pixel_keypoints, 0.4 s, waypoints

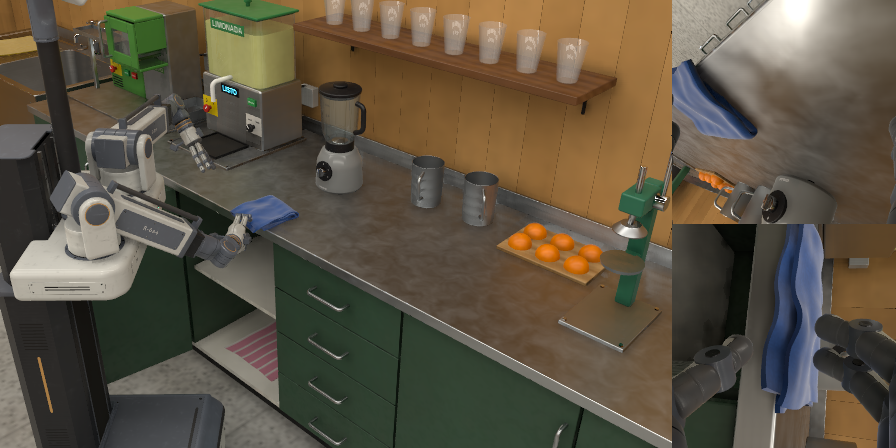R -288 12 2354, 16 -30 94, 2 -95 -31, 37, tips 0 -28 145, 12 27 146, -12 26 147. L -445 -202 2567, 51 86 9, 1 -11 99, 126, tips 0 76 146, 12 -74 147, -12 -74 147. Camera 2073, 1 -87 -49

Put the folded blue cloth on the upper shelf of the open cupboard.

R386526513404512509404489505t500500500i500500500m500500500 L355369500376412498369414502t500500500i500500500m500500500
